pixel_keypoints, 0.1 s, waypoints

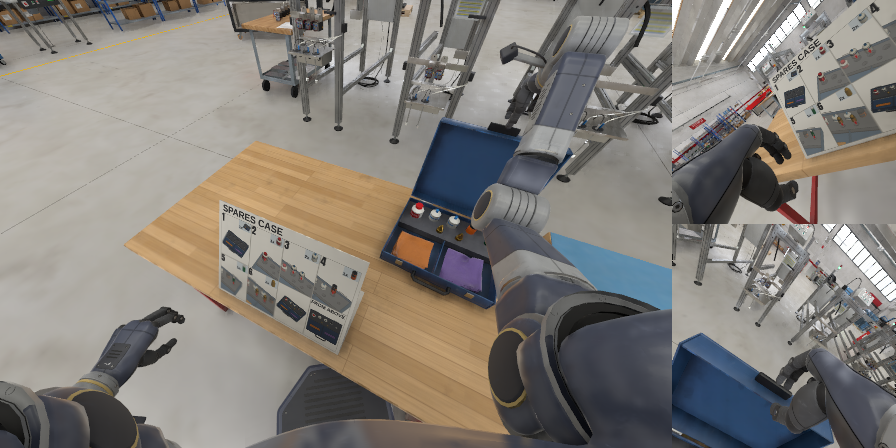R 471 -281 601, 6 53 85, 50 -75 44, 26, tips 15 26 124, 24 67 125, 6 67 125, -10 40 66, -21 39 60. L -369 245 509, 3 22 97, -7 97 -22, 31, tips 15 -24 124, 23 -69 125, 7 -70 125, -10 -40 66, -21 -39 59. Base. Head -8 52. Camera 690, 0 -61 -79

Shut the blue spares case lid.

R705267519672348516675332519t500500500i500500500m500500500l500500500 L288683500335679499341639502t500500500i500500500m500501500r500499499l500500500 B500500501 E500500
